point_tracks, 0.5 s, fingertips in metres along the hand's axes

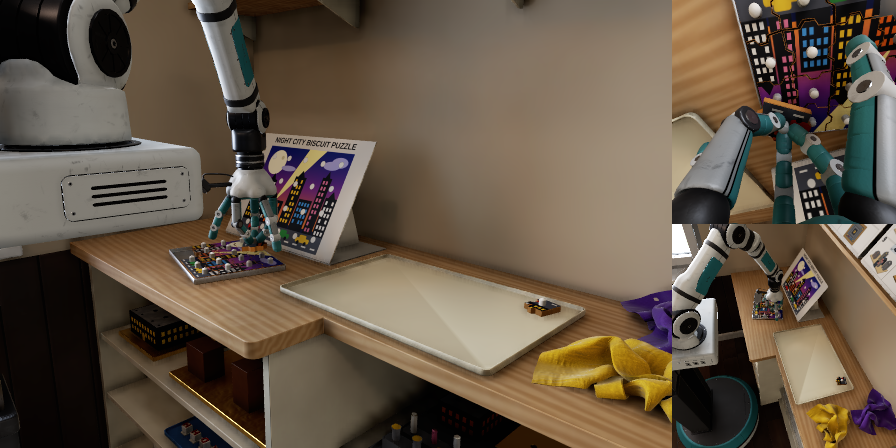R -177 28 1165, 1 97 23, 56 -19 81, 7, tips 0 -11 145, 91 -30 144, 7 9 146, -7 10 146, -90 -29 145. Base. Camera 371, 0 -97 -23
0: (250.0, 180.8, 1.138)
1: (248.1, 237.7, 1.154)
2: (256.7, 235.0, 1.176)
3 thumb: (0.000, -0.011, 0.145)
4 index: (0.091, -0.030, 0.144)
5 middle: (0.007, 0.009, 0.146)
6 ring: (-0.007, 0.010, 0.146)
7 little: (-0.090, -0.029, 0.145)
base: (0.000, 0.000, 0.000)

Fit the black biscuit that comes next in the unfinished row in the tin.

0: (193.7, 178.5, 1.191)
1: (194.6, 232.7, 1.209)
2: (198.8, 230.6, 1.228)
3 thumb: (0.000, -0.005, 0.141)
4 index: (0.089, -0.029, 0.145)
5 middle: (0.003, 0.005, 0.143)
6 ring: (-0.003, 0.004, 0.142)
7 little: (-0.089, -0.029, 0.146)
